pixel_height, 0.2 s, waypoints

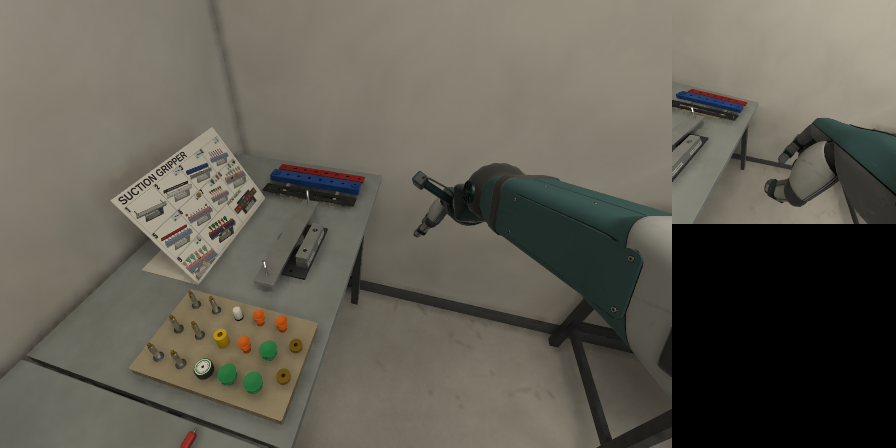R 177 423 476, -38 90 20, 53 4 85, 16, tips 15 25 124, 15 69 126, 6 43 74. Base. Head 17 41. Camera 708, 0 66 75, 100 0 0

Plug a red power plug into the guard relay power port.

R423225286501500499499t500500500i500500500m500500500 B448500500 E501500
